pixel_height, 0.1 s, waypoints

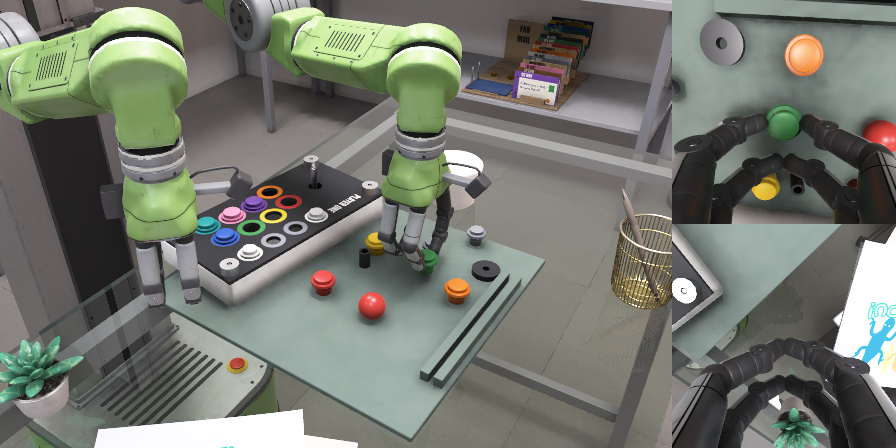R -184 438 541, -3 100 0, 24 1 -97, 0, tips 18 -4 147, 18 6 147, -18 6 146, -18 -5 146. L 92 501 695, 0 100 0, -57 0 -82, 25, tips 19 20 147, 18 -21 147, -18 -7 143, -18 7 143. Base. Camera 551, -1 55 84, 100 2 0

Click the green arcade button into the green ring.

R174289113500502500500t500510495i500485493m500487494r500512494 L390233070500447500485t500488496i500516494m500501500r500499500 B500500500
